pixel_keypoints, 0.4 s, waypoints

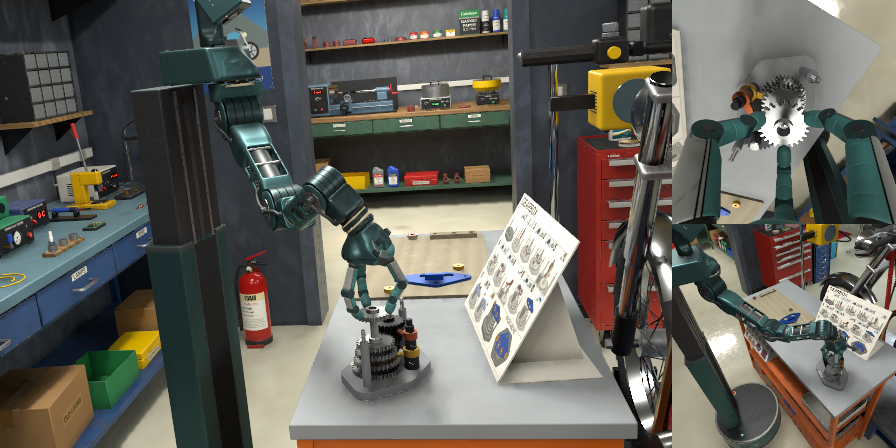R 68 156 1370, 8 97 24, -97 2 25, 50, tips 0 -33 151, 31 18 151, -27 16 151. Base. Camera 633, -9 -97 -24

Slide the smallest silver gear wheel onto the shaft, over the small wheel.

R530540503549630503522631501t500520492i472484487m524486488 B500500500
